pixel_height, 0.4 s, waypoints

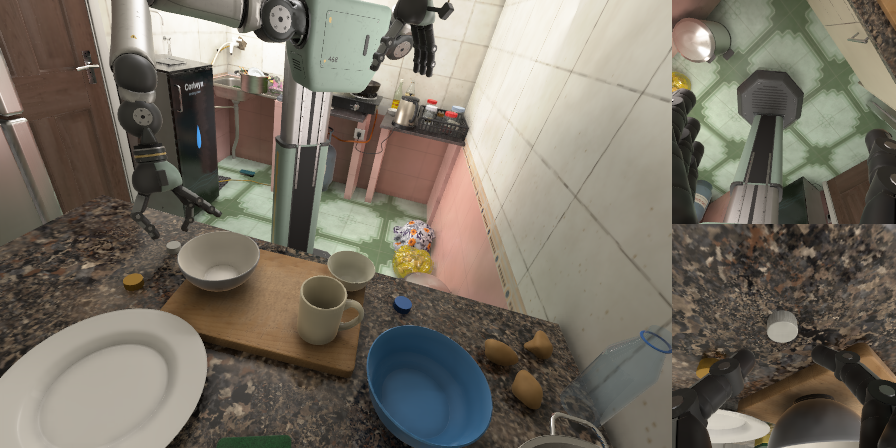R -303 452 585, 24 93 -27, 75 0 66, 44, tips 0 -32 145, 23 102 129, 0 29 147, -23 103 129. L 167 81 826, 0 100 0, -86 0 -51, 126, tips 0 76 145, 23 -74 147, 0 -74 147, -23 -74 147. Camera 509, 8 55 83, 99 -15 0

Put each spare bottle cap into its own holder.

R171239025500500500492t500502500i500499501m500496499r500499501 L400065428500500500500
